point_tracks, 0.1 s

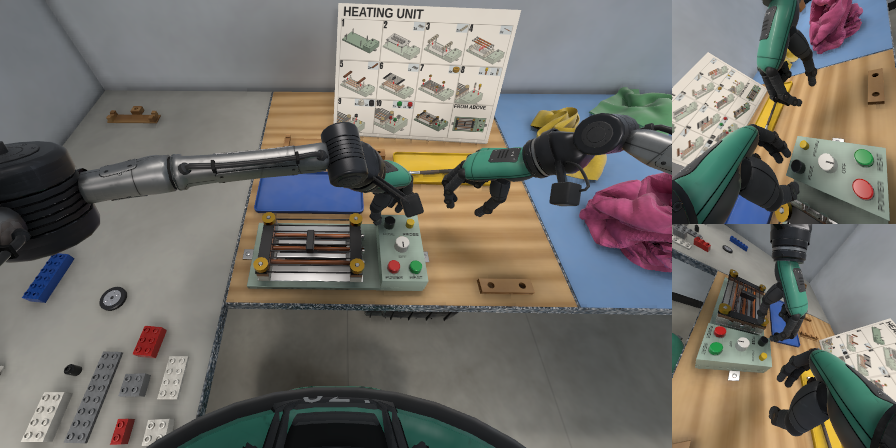R 241 -35 567, 0 57 82, -86 -42 29, 35, tips 15 21 124, 24 71 125, 6 72 126, -10 40 66, -21 39 59. L 96 -23 581, 0 58 81, -73 56 -40, 35, tips 15 -22 124, 24 -72 125, 6 -71 125, -10 -40 66, -21 -39 59. Base. Head 0 52. Camera 1362, 0 -57 -82
0: (492.8, 155.4, 0.469)
1: (480.0, 210.2, 0.559)
2: (450.8, 198.1, 0.575)
3: (0.015, 0.021, 0.124)
4: (0.024, 0.071, 0.125)
5: (0.006, 0.072, 0.126)
6: (-0.010, 0.040, 0.066)
7: (-0.021, 0.039, 0.059)
10: (396.0, 164.2, 0.483)
11: (376.0, 218.8, 0.570)
12: (395.1, 203.1, 0.592)
13: (0.015, -0.022, 0.124)
14: (0.024, -0.072, 0.125)
15: (0.006, -0.071, 0.125)
16: (-0.010, -0.040, 0.066)
17: (-0.021, -0.039, 0.059)
base: (0.000, 0.000, 0.000)
head: (-0.001, 0.909)

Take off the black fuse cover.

0: (492.6, 155.6, 0.469)
1: (479.9, 210.3, 0.560)
2: (450.6, 198.2, 0.576)
10: (402.1, 164.9, 0.490)
11: (381.5, 218.3, 0.578)
12: (399.8, 202.4, 0.599)
13: (0.015, -0.021, 0.124)
14: (0.024, -0.071, 0.125)
